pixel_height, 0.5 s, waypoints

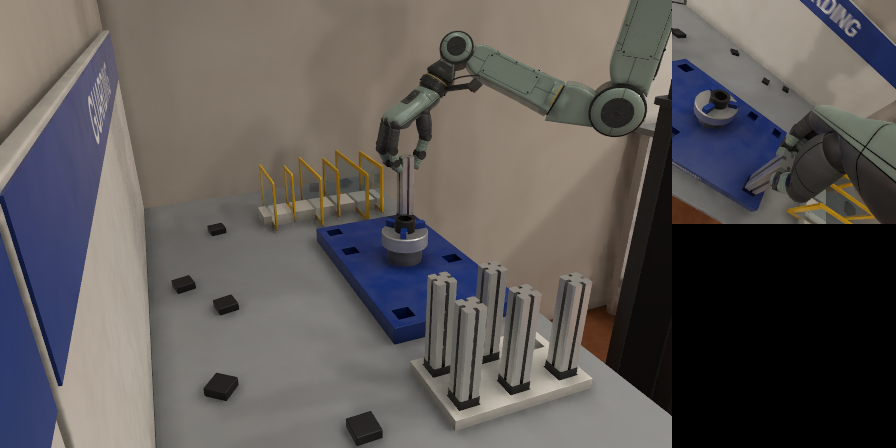R 144 361 1134, -1 100 -1, -94 -1 -33, 24, tips 19 35 148, 27 78 150, 5 78 150, -16 72 145. Base. Camera 532, -1 41 91, 100 4 0

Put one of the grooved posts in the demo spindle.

R405167160500500500486t502527491i500482495m501490497r500500500 B500500500
